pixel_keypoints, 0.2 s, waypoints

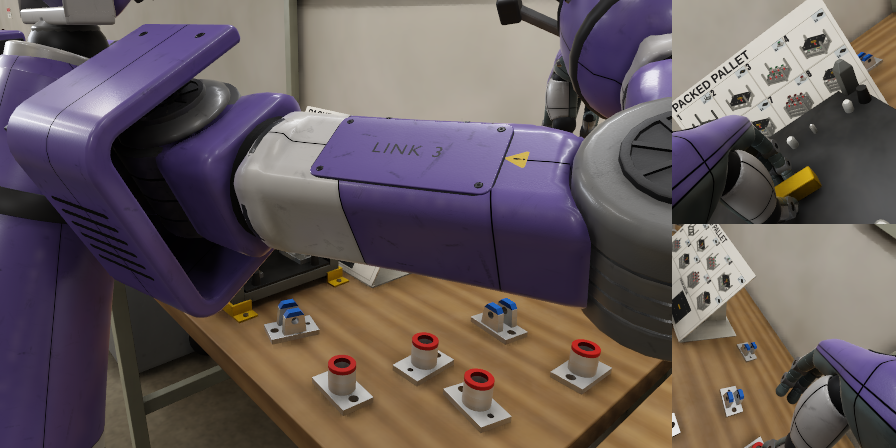R 246 -68 583, -1 93 36, 33 -33 88, 47, tips 15 16 125, 24 78 126, 7 78 126, -10 41 66. L -175 -80 969, 2 93 37, -77 25 -58, 11, tips 15 -35 124, 23 -61 125, 6 -61 125, -10 -43 55. Base. Camera 451, 0 -93 -36

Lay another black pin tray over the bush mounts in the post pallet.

R736239500719420496716397503t500499500r500500500 L401377518402472521412468514t501484494i499508497m499508496r500500500 B500500500
